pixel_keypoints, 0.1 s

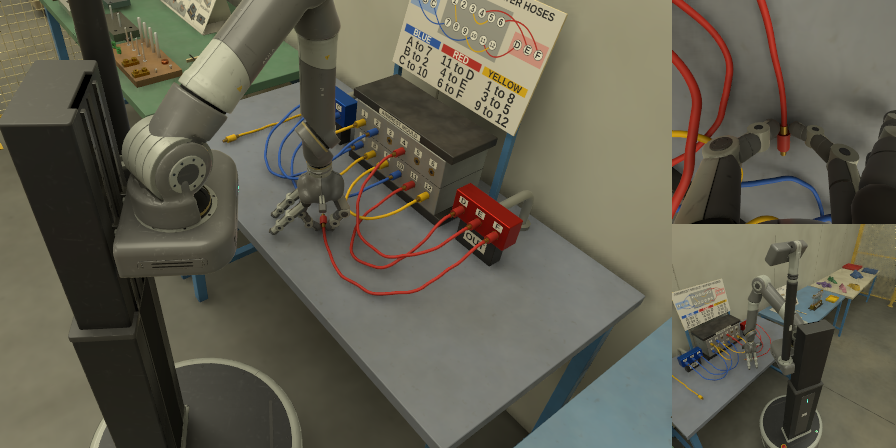R -32 0 1495, 3 72 70, -100 3 1, 12, tips 0 -18 176, 30 125 157, 0 17 176, -30 125 157. Base. Camera 1026, 5 -74 -67

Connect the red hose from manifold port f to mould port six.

R485447502493499502483500502t500503500i500500500m500500502r500500500 B500500500
